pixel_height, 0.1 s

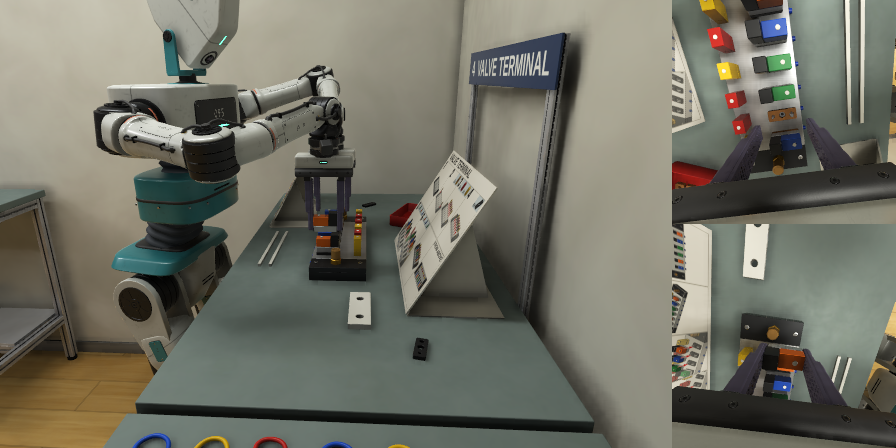R -28 327 975, 0 100 0, -100 0 7, 56. L -13 352 1210, 0 100 1, -100 0 7, 72. Base. Camera 454, 0 32 95, 100 1 0

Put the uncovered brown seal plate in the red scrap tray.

R325223127500500500490 L332217070499500500500 B500500500
